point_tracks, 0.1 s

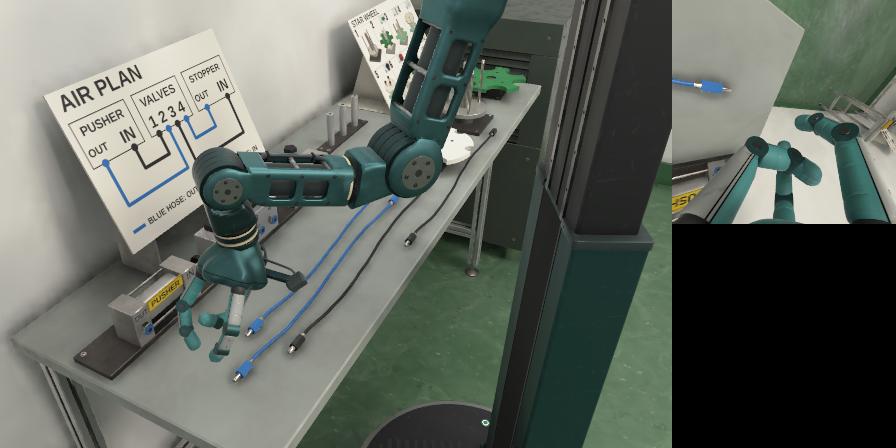R -174 170 817, -28 96 7, -51 -9 -86, 34, tips 0 29 106, 21 12 153, -21 12 153. Base. Camera 1534, -3 -83 -56
0: (233.9, 262.2, 0.808)
1: (224.2, 341.8, 0.840)
2: (197.4, 345.3, 0.794)
3: (0.000, 0.029, 0.106)
4: (0.021, 0.012, 0.153)
5: (-0.021, 0.012, 0.153)
base: (0.000, 0.000, 0.000)

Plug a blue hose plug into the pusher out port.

0: (255.0, 258.3, 0.856)
1: (245.6, 333.0, 0.889)
2: (225.2, 338.2, 0.841)
